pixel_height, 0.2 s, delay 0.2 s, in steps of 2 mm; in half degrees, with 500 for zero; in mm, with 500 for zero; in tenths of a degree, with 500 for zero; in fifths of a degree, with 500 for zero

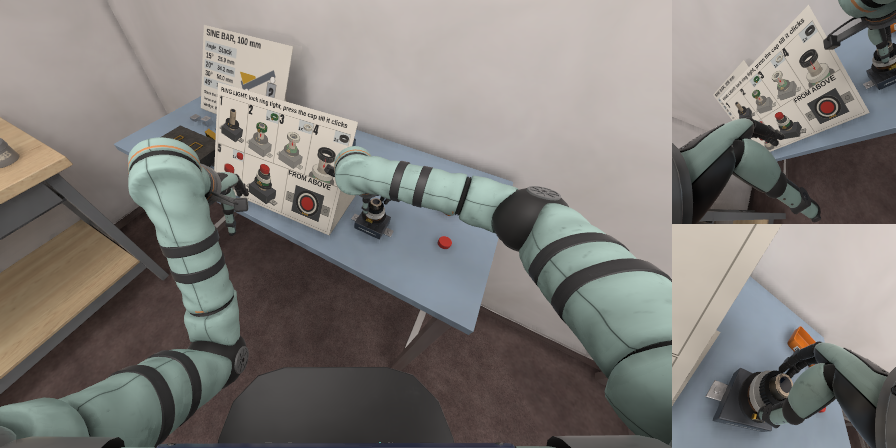R 102 514 458, -1 100 1, 78 0 62, 49, tips 13 8 105, 18 70 105, 4 70 105. L -194 399 341, 0 100 0, 0 0 -100, 81, tips 13 10 103, 18 -89 104, 3 -90 105. Base. Head 0 50. Camera 1463, 0 79 61, 100 0 0

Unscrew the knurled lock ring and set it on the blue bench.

R374204474499506499497t500503500i500497500m500497500 L237209532500500500500 B500500500
